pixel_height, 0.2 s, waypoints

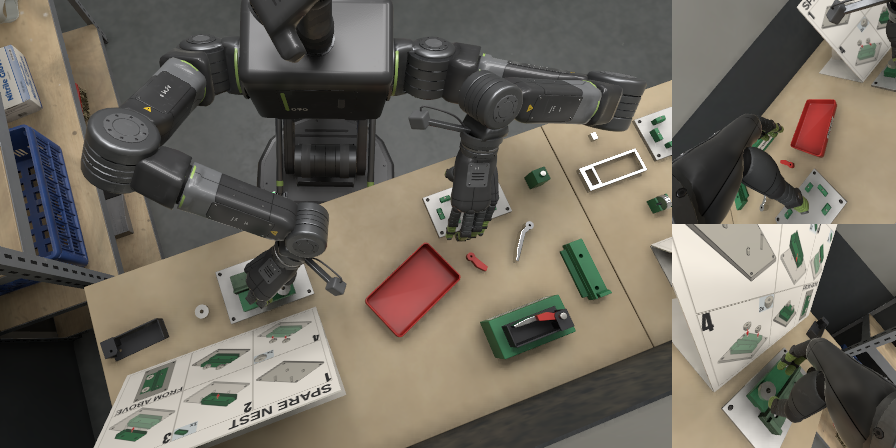R -118 925 88, 0 100 0, -79 0 -62, 41, tips 15 19 125, 24 75 126, 6 75 125, -10 40 66, -21 39 59. L 213 806 231, 0 100 0, 0 0 100, 96, tips 15 12 123, 21 -106 124, 4 -106 125, -13 -107 122, -28 -104 102. Base. Camera 1009, 0 97 23, 100 0 0

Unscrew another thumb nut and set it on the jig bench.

R280287071500568500501t500499500i500500500m500500500r500500500l500500500 L450203203 B501499500
